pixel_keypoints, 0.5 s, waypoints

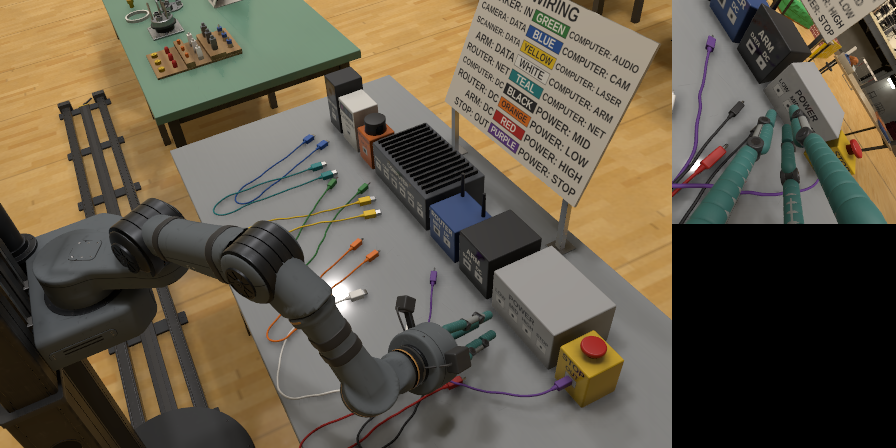R 255 179 1084, 70 -18 69, 18 -89 -42, 25. Base. Camera 963, -12 -73 -67

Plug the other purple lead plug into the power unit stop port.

R575629594585605606586574611 B500500500
